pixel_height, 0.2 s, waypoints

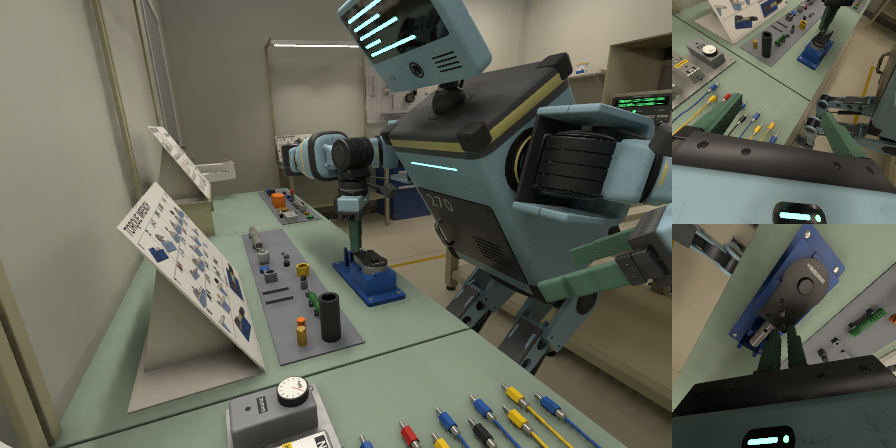R 32 275 753, 0 100 1, -29 1 -96, 10. L 254 173 352, -57 58 59, 72 0 69, 110. Base. Camera 368, -2 28 96, 100 6 0

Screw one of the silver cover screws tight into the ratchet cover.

R355243093500455500500 L570269195 B500500500
